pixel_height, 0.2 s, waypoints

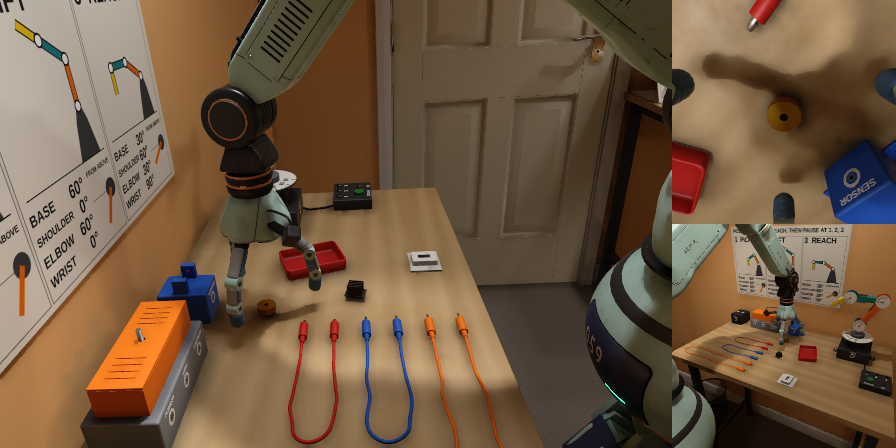R -126 392 619, -1 100 0, -99 -1 -15, 127, tips 0 -71 147, 62 36 147, -62 36 147. Base. Camera 433, -3 43 90, 100 6 0

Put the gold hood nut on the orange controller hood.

R263289037500500500486t500506499i491495499m509495499 B500500500
